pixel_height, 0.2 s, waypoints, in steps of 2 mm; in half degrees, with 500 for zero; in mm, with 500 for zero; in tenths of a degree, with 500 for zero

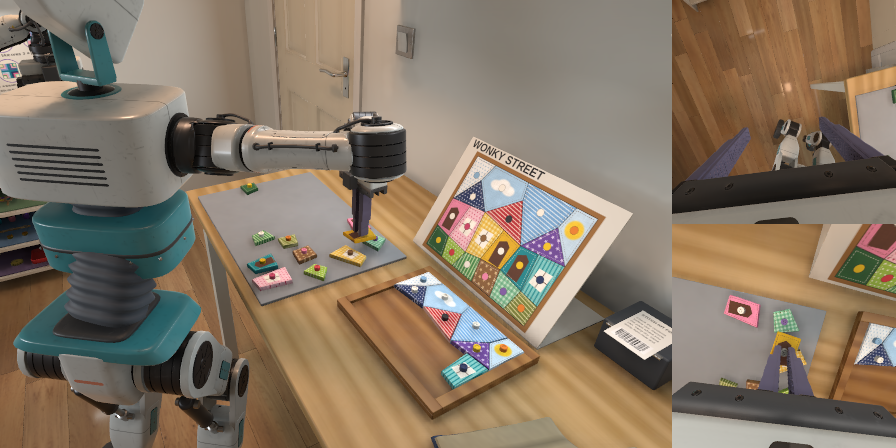R 60 596 966, 0 100 1, 52 1 -85, 12. L -686 405 1159, 0 100 0, 93 0 37, 128. Base. Camera 1451, 0 52 86, 100 0 0

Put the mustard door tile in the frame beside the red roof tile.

R385248427499500499488 L069125523500501499500 B500500500
